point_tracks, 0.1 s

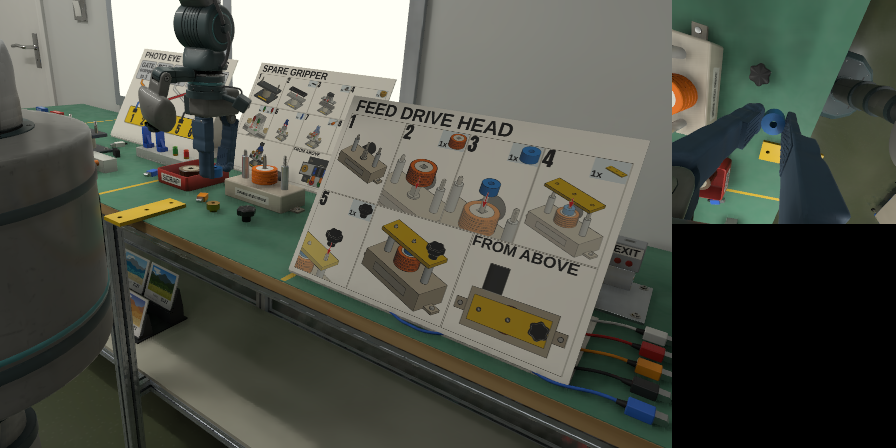R -236 -99 914, -6 93 37, -59 26 -76, 26. Base. Camera 364, 6 -93 -37
0: (206.2, 104.0, 0.870)
1: (217.8, 167.5, 0.932)
2: (198.5, 171.8, 0.897)
base: (0.000, 0.000, 0.000)

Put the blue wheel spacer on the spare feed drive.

0: (214.3, 96.8, 0.886)
1: (224.3, 159.8, 0.946)
2: (207.5, 163.4, 0.915)
